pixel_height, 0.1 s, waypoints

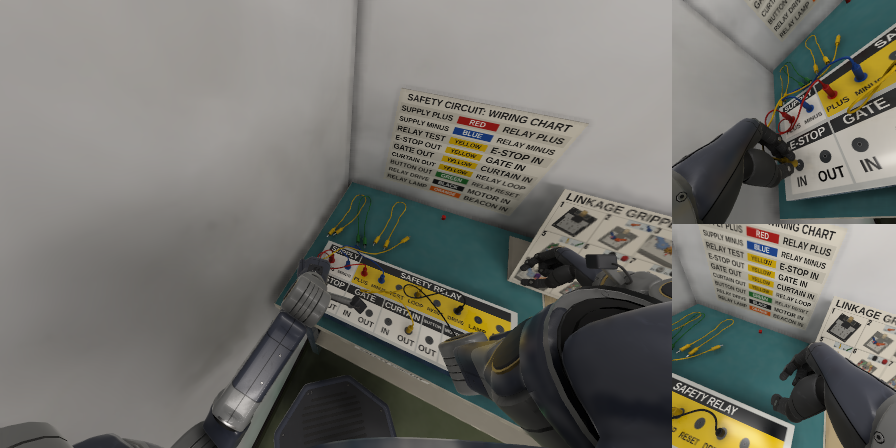R 438 510 256, -38 91 17, 42 0 91, 12, tips 15 28 124, 15 66 126, 7 43 74, -10 40 66, -22 39 59. L -52 621 282, -16 98 7, -17 4 -98, 2, tips 14 -39 125, 24 -53 126, 6 -58 126, -10 -43 56, -22 -42 51. Base. Head -11 52. Camera 708, 0 78 62, 100 0 0

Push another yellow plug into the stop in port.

R526273199501500501501t500500500i500500500m500501500r500499500l500500499 L315283083499500502498t502486495i498507498m500509496r500500500l500500500 B500500500 E500500
